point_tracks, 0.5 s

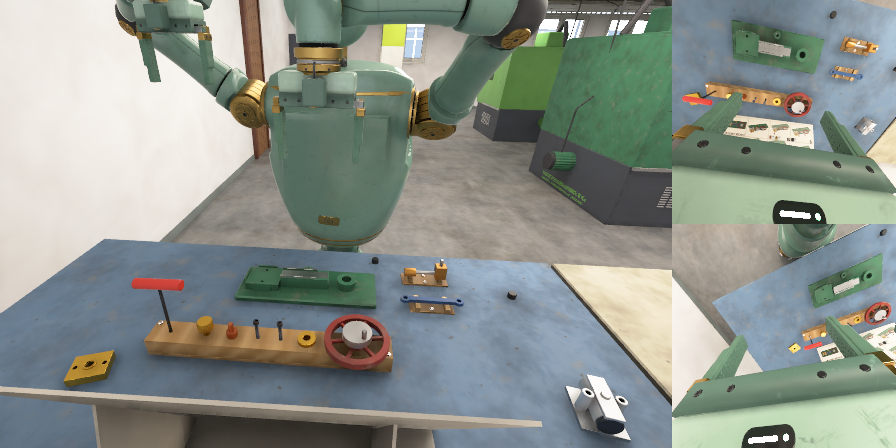R -299 -284 633, -2 89 46, 97 13 -21, 110. L -28 -116 536, -2 89 46, 99 8 -11, 110. Base. Camera 473, 2 -89 -46
0: (166.6, 1.0, 0.577)
1: (151.4, 74.4, 0.646)
2: (210.3, 76.8, 0.619)
10: (317.6, 70.9, 0.480)
11: (357.7, 153.9, 0.529)
12: (279.3, 149.7, 0.543)
base: (0.000, 0.000, 0.000)

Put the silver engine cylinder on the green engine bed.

0: (166.5, 1.0, 0.577)
1: (151.2, 74.5, 0.646)
2: (210.2, 76.9, 0.619)
10: (387.8, 119.1, 0.459)
11: (417.1, 195.7, 0.527)
12: (341.9, 200.5, 0.503)
